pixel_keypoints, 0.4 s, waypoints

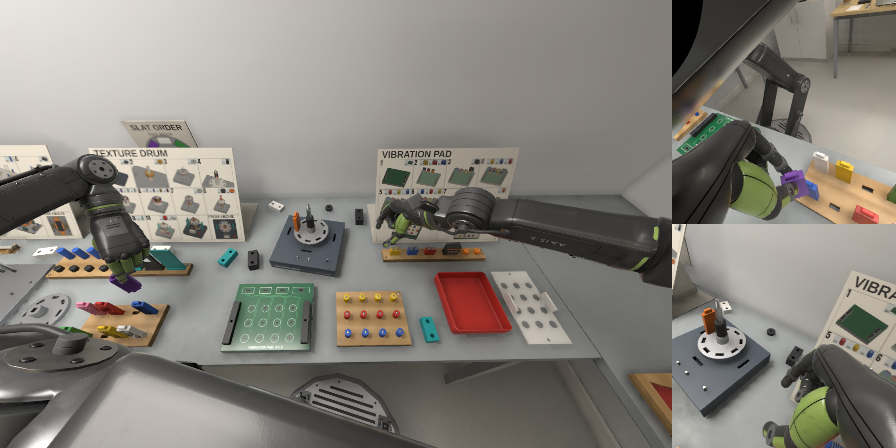R 121 25 576, -41 66 63, -18 -74 65, 28, tips 15 17 124, 15 77 125, 6 43 74, -10 40 66, -21 39 59. L -475 115 496, -24 83 51, -76 -49 44, 0, tips 15 -35 124, 16 -55 126, 7 -45 63, -11 -42 56, -22 -41 51. Base. Camera 612, 0 -66 -75

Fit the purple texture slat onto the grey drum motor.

R575463499549524499543502499t500500500i500500499m500500500r500500500l500500500 L285494536296561519304567524t505472487i506529485m500500500r500500500l501501501 B500500500
